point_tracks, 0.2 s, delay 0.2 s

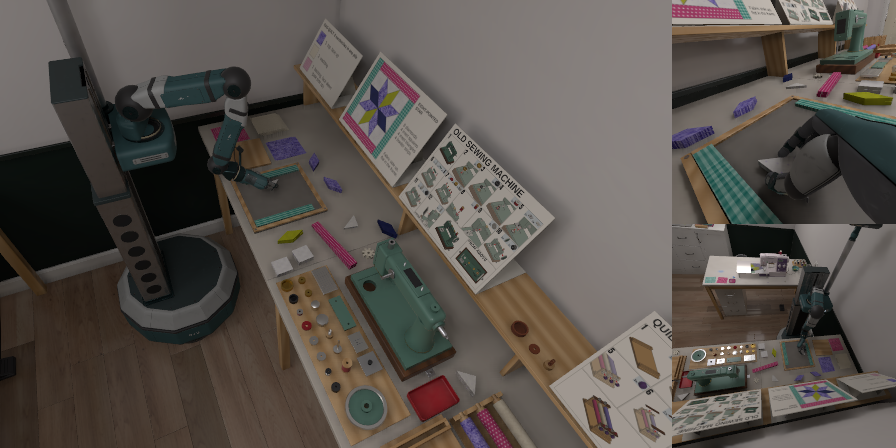R -259 -168 1751, 44 4 90, 75 53 -39, 13, tips 15 28 124, 15 67 125, 7 44 68. Base. Camera 1247, 7 -66 -75
0: (253.3, 177.9, 1.643)
1: (268.5, 179.9, 1.757)
2: (274.1, 183.8, 1.744)
3: (0.015, 0.028, 0.124)
4: (0.015, 0.067, 0.125)
5: (0.007, 0.044, 0.068)
base: (0.000, 0.000, 0.000)

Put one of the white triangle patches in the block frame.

0: (253.1, 177.5, 1.642)
1: (268.6, 179.5, 1.755)
2: (273.9, 183.2, 1.743)
3: (0.015, 0.029, 0.123)
4: (0.015, 0.065, 0.125)
